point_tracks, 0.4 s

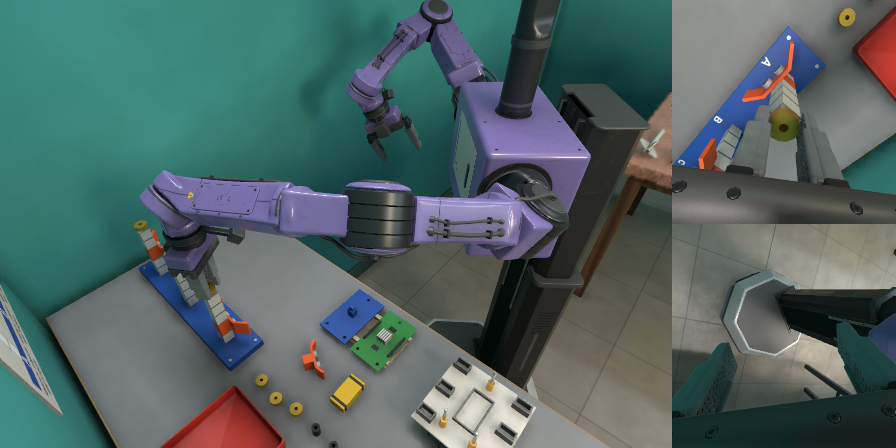R 181 -207 1111, 53 67 52, 82 -24 -53, 94. L -249 120 764, 6 76 64, -21 64 -74, 27. Base. Camera 758, -6 -76 -64
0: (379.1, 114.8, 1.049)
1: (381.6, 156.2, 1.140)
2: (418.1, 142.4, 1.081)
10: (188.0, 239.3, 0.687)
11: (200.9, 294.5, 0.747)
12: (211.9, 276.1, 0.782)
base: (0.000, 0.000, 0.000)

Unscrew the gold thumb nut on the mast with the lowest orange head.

0: (378.4, 115.0, 1.049)
1: (381.0, 156.4, 1.141)
2: (417.5, 142.5, 1.081)
10: (186.6, 239.1, 0.688)
11: (208.0, 287.1, 0.760)
12: (202.0, 282.2, 0.770)
